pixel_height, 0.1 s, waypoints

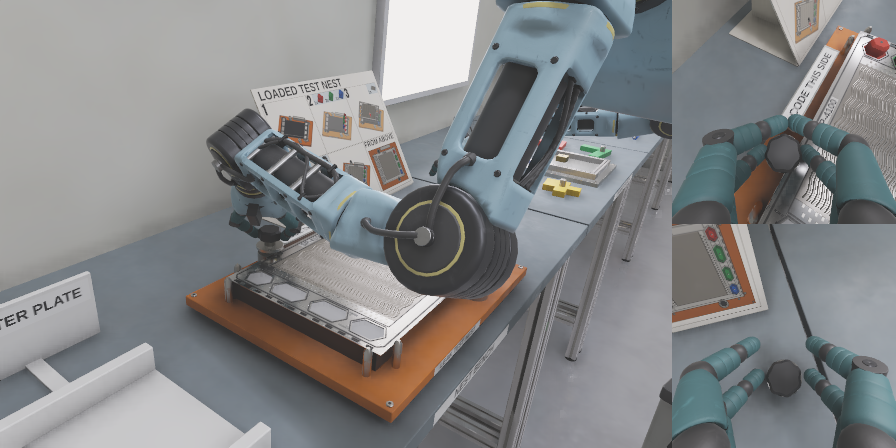R 287 406 1202, -39 77 51, 79 0 61, 42, tips 19 -30 131, 19 28 130, -19 28 130, -19 -29 130. L -88 348 760, 8 76 64, 99 0 -13, 0, tips 19 11 126, 19 -4 124, -19 -24 131, -19 24 131. Base. Camera 449, 2 41 91, 100 -4 0

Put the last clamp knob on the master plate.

R445177039500500500506t500498501i500504501m500504500r500496500 L271223099499501500500t500499500i500501499m500524492r500477492 B500500500
